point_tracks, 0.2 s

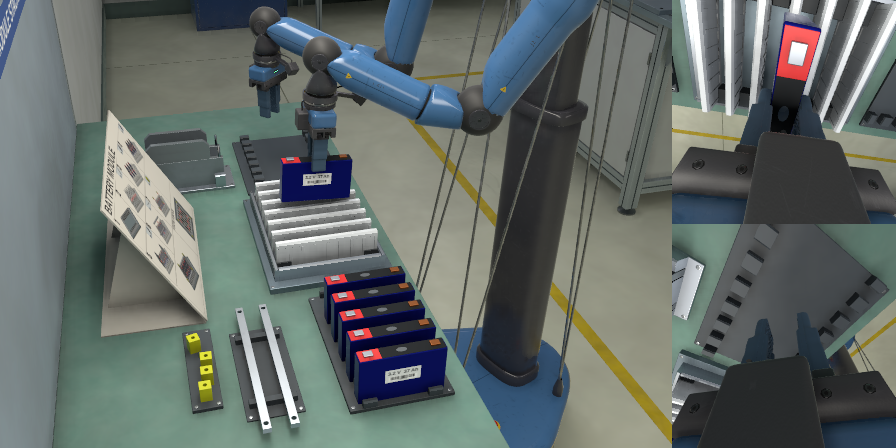R -168 -289 1930, 0 85 53, 53 -45 72, 28. L -40 -129 1570, -6 86 51, -25 -51 82, 26. Base. Camera 895, 0 -85 -53
0: (266.4, 63.5, 1.866)
1: (263.1, 112.2, 1.913)
2: (274.2, 105.7, 1.947)
10: (318.4, 105.9, 1.509)
11: (313.0, 155.5, 1.589)
12: (318.2, 165.4, 1.551)
base: (0.000, 0.000, 0.000)

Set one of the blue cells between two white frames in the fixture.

0: (266.7, 63.4, 1.866)
1: (263.3, 112.1, 1.913)
2: (274.4, 105.6, 1.947)
10: (312.4, 96.1, 1.545)
11: (307.0, 146.2, 1.620)
12: (310.7, 153.2, 1.592)
